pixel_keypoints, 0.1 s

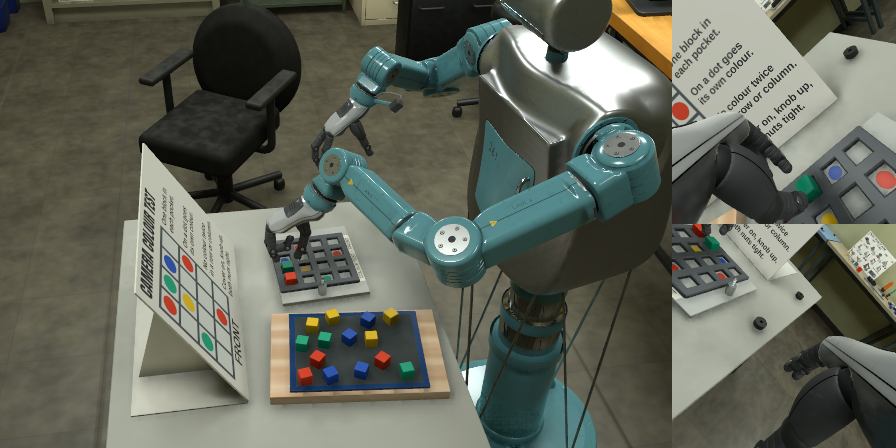R 20 -151 1779, 9 78 62, -95 25 -18, 96, tips 15 -12 123, 21 106 124, 4 106 125. L -95 60 1531, -2 80 60, 97 -13 20, 14, tips 15 -27 124, 16 -67 126, 6 -43 73. Base. Camera 1024, 2 -80 -60

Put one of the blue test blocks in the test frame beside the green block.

R503331500t500500500 L457460481467534482450538481t500501500i499501500m500500501 B500500500
